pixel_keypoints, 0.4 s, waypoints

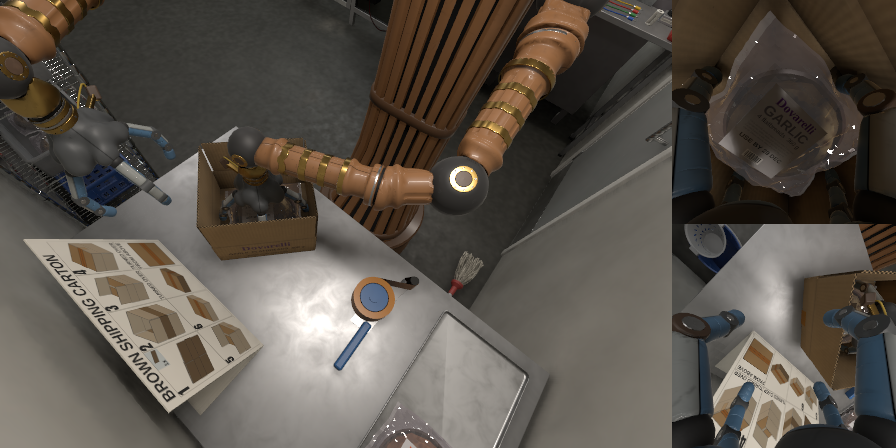R -430 -95 658, 11 41 90, 81 49 -33, 149, tips 0 -84 179, 84 0 179, 0 84 179, -85 0 179. L -205 -34 870, -9 44 89, -16 -89 42, 188, tips 0 103 179, 116 0 176, 0 -104 179, -116 0 176. Base. Camera 1700, 9 -44 -89

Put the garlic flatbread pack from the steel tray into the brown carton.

R258381500281408501329462498t500500500i500500500m500500500r500500500 L420432445424425453429517451t500498500i500500500m500502500r500500500 B500500500
